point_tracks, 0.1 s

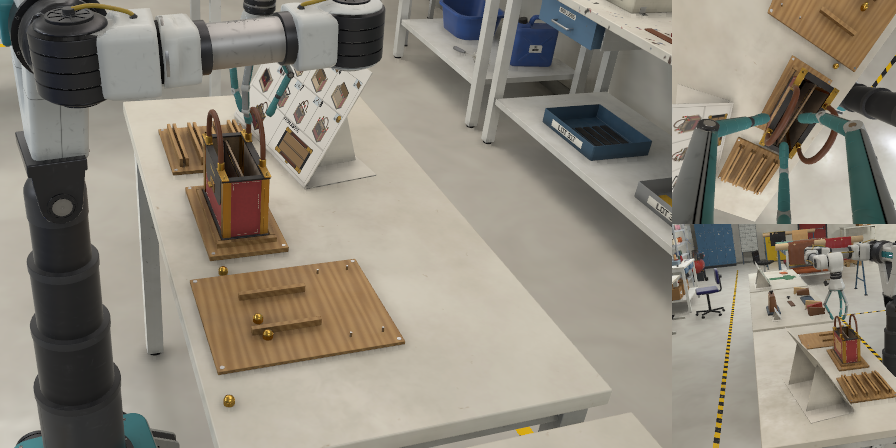R -162 -221 1605, -10 85 52, -94 8 -32, 50, tips 0 -32 199, 27 15 200, -27 15 200. Base. Camera 909, 8 -85 -53
0: (255.8, 52.5, 1.542)
1: (269.8, 110.1, 1.616)
2: (235.1, 111.4, 1.593)
3: (0.000, -0.032, 0.199)
4: (0.027, 0.015, 0.200)
5: (-0.027, 0.015, 0.200)
base: (0.000, 0.000, 0.000)

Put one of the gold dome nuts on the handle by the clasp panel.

0: (255.7, 46.8, 1.536)
1: (269.8, 104.9, 1.609)
2: (234.9, 106.1, 1.587)
4: (0.027, 0.016, 0.199)
